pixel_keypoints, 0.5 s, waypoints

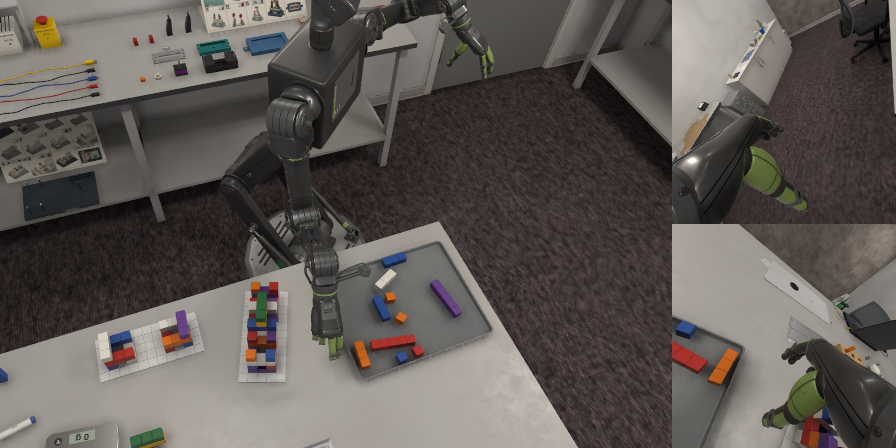R -12 291 1447, -7 59 80, 16 80 -58, 85, tips 15 -3 125, 23 97 126, 7 97 125, -10 40 66, -21 39 60. L 410 -483 1748, -6 59 81, -90 -37 21, 96, tips 15 12 123, 21 -106 124, 4 -106 125, -13 -107 122, -28 -104 102. Base. Camera 1469, 6 -59 -81

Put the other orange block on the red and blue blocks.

R531656547521660541532709548t500501500i500500500m500500500r500500500l500500500 L640219500612259500647277500 B500500500
